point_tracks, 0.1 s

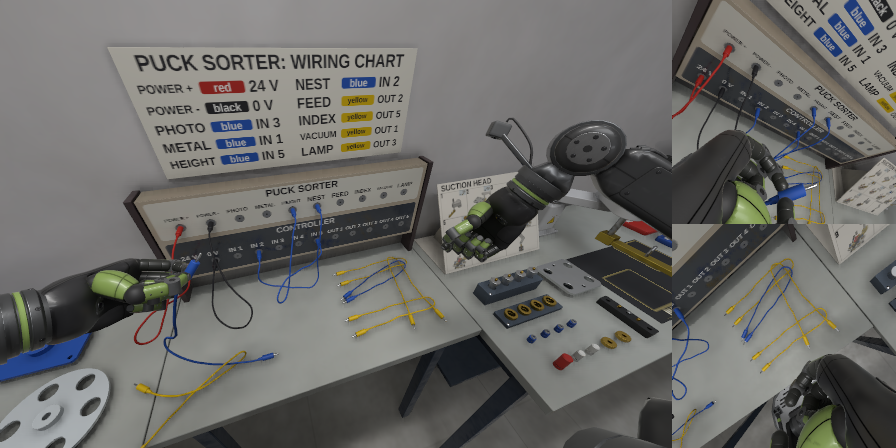R 187 41 418, -82 57 5, 31 38 87, 14, tips 17 27 106, 17 67 108, 7 43 74, -10 40 66, -21 40 59. L -199 72 333, 92 2 38, 38 15 -91, 1, tips 17 -35 106, 19 -56 109, 7 -45 62, -10 -43 56, -22 -42 51. Base. Head -17 36. Camera 608, 0 -81 -59
0: (499.2, 207.4, 0.413)
1: (441.9, 243.3, 0.404)
2: (440.4, 248.9, 0.433)
3: (0.017, 0.027, 0.106)
4: (0.017, 0.067, 0.108)
5: (0.007, 0.043, 0.074)
6: (-0.010, 0.040, 0.066)
7: (-0.021, 0.040, 0.059)
10: (79.8, 281.1, 0.288)
11: (192.4, 277.2, 0.324)
12: (194.9, 272.0, 0.343)
13: (0.017, -0.035, 0.106)
14: (0.019, -0.056, 0.109)
15: (0.007, -0.045, 0.062)
16: (-0.010, -0.043, 0.056)
17: (-0.022, -0.042, 0.051)
base: (0.000, 0.000, 0.000)
head: (-0.297, 0.627)

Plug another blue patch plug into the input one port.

0: (499.3, 207.3, 0.412)
1: (441.9, 243.3, 0.404)
2: (440.4, 248.9, 0.433)
3: (0.017, 0.026, 0.106)
5: (0.007, 0.044, 0.073)
6: (-0.010, 0.040, 0.065)
10: (45.0, 259.3, 0.254)
11: (174.6, 245.6, 0.289)
12: (178.2, 242.8, 0.308)
13: (0.020, -0.054, 0.095)
14: (0.023, -0.038, 0.097)
